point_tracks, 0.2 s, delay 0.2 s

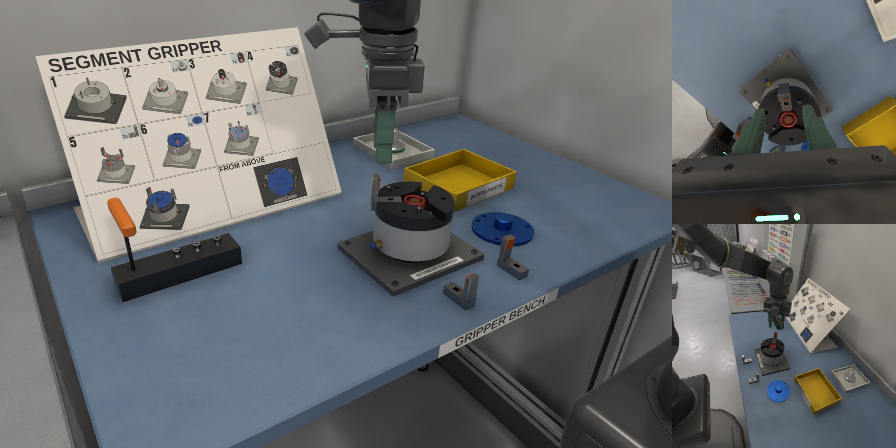R 63 -104 732, 0 86 51, 1 -51 86, 42. Base. Camera 459, 1 -86 -51
0: (386.4, 54.2, 0.671)
1: (383.2, 154.6, 0.706)
2: (380.4, 136.7, 0.759)
base: (0.000, 0.000, 0.000)

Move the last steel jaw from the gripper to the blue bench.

0: (379.3, 67.3, 0.681)
1: (377.4, 165.7, 0.716)
2: (372.5, 147.3, 0.769)
